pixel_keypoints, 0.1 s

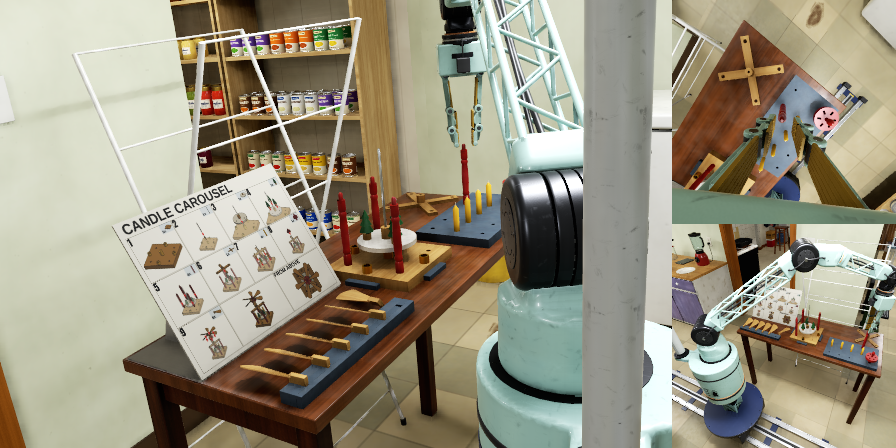R 338 -229 1763, 11 95 29, 99 -8 -10, 34. Base. Camera 579, -11 -94 -31

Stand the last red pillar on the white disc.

R624315507616385508636382508 B500500500
